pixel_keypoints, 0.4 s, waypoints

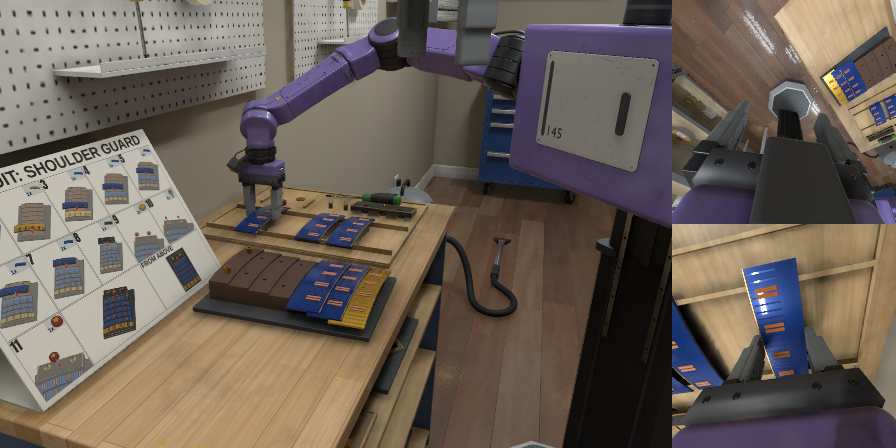R -168 -28 1253, -1 93 37, -94 -13 32, 56. L 95 -162 497, -1 93 36, -36 -34 87, 94. Base. Camera 462, 1 -93 -36

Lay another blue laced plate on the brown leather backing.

R426382477441462479416457477 B500500500
